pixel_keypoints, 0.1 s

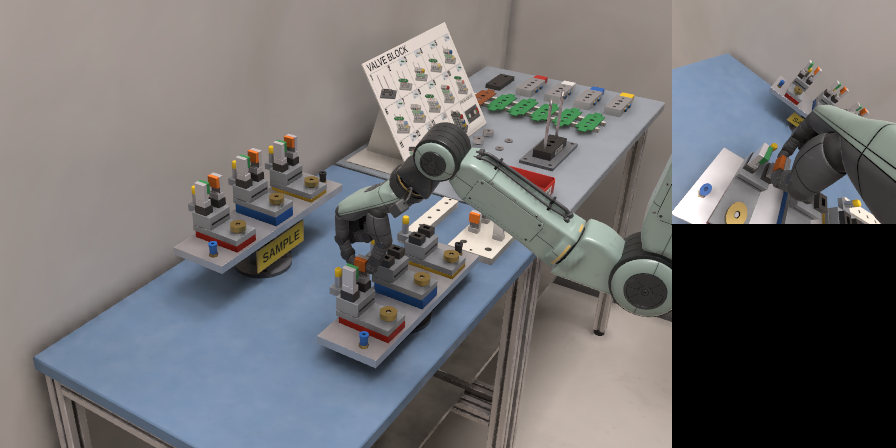R 45 63 1383, -1 87 50, -81 -30 51, 6, tips 19 39 148, 22 73 150, 8 54 75, -14 51 68. Base. Camera 1763, 0 -87 -50

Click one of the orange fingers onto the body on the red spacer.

R527460500532559500519552500t500499500i500501500m500500500r500500500 B500500500
